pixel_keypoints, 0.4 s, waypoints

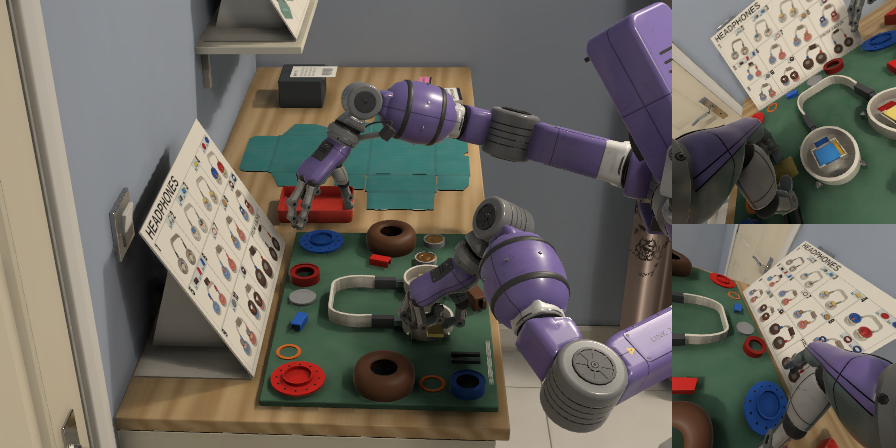R -23 -21 1918, 3 88 48, -81 30 -50, 96, tips 16 -12 123, 24 105 124, 7 106 126, -10 40 66. L 155 170 1618, 7 87 49, 100 -7 -1, 12, tips 17 -28 107, 17 -64 108, 6 -44 67, -10 -41 60. Base. Camera 988, -3 -87 -48

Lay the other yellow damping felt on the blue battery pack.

R484396500t500500500i501500500m500500500r500500500 L589536529599630528582631529t500498499i501504498m500500500r500500500 B500500500
